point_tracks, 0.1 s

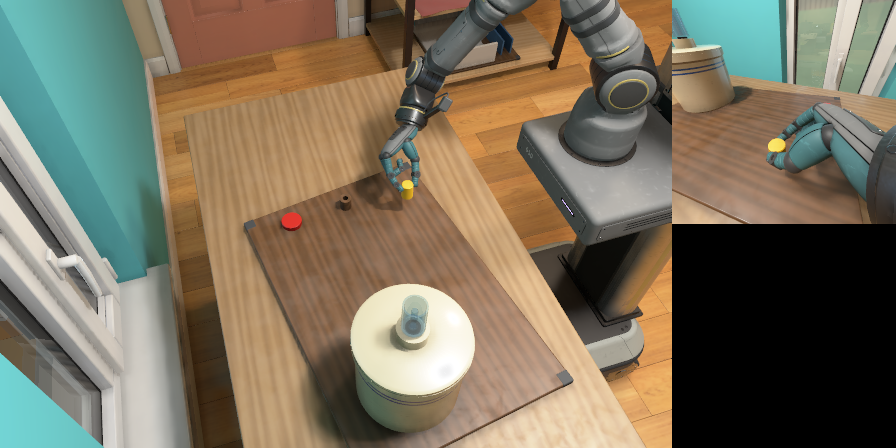R 136 -77 1143, 30 95 12, -93 32 -19, 10, tips 13 23 104, 13 52 105, 6 37 53. Base. Camera 1742, -5 -62 -78
0: (387.0, 123.7, 1.129)
1: (411.9, 181.1, 1.146)
2: (398.1, 185.7, 1.141)
3: (0.013, 0.023, 0.104)
4: (0.013, 0.052, 0.105)
5: (0.006, 0.037, 0.053)
base: (0.000, 0.000, 0.000)

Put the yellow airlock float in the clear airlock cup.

0: (386.1, 124.6, 1.120)
1: (409.0, 183.2, 1.135)
2: (399.6, 186.4, 1.132)
3: (0.014, 0.034, 0.101)
4: (0.014, 0.042, 0.102)
